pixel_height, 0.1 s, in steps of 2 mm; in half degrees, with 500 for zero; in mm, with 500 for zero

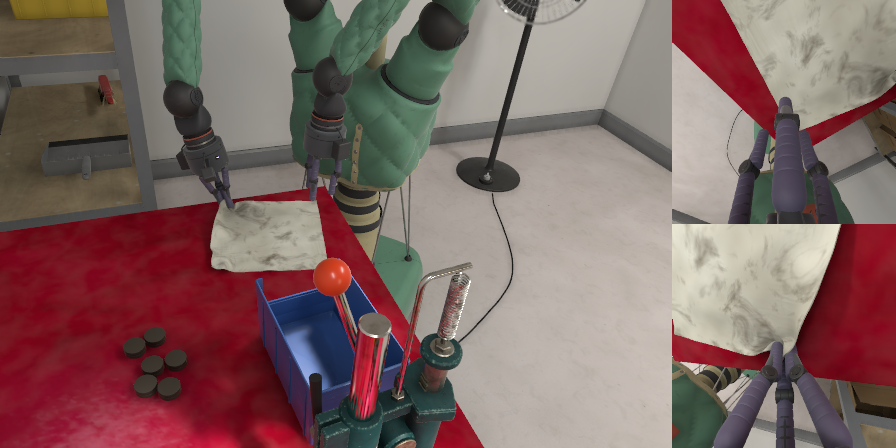R -197 700 982, 31 95 -10, -67 14 -73, 4. L 4 641 972, -6 100 -6, -98 -7 -17, 46. Camera 1442, 4 60 80, 100 -7 0

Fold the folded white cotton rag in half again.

R225202371502506501498 L317186395497529497500
